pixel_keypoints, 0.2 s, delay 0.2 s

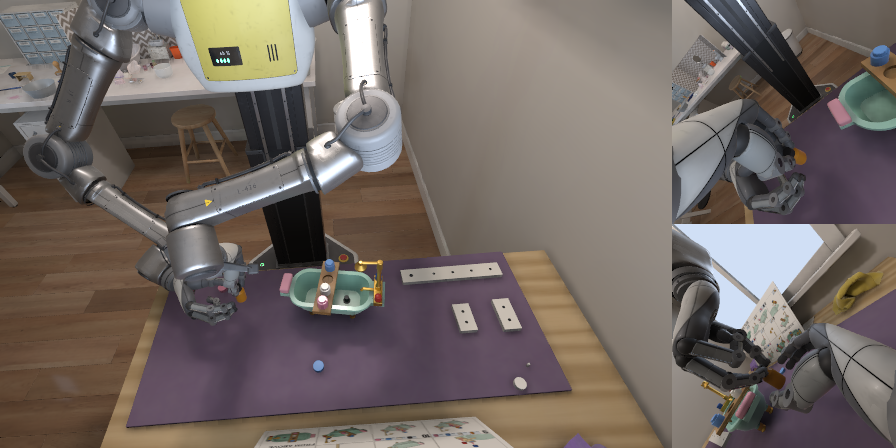R -241 165 796, 100 -2 7, 6 71 -70, 44, tips 14 21 134, 26 81 135, 7 81 135, -11 44 71. L -223 137 771, -3 77 64, 7 64 -77, 7, tips 16 -36 134, 26 -61 136, 7 -58 134, -12 -46 60. Base. Camera 780, -5 -69 -72

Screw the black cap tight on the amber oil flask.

R349608502404588502401623502t500500500i500500500m500499500r500500500 L391530504400595503400585496t497492498i498508497m500500501r500500500 B500500500
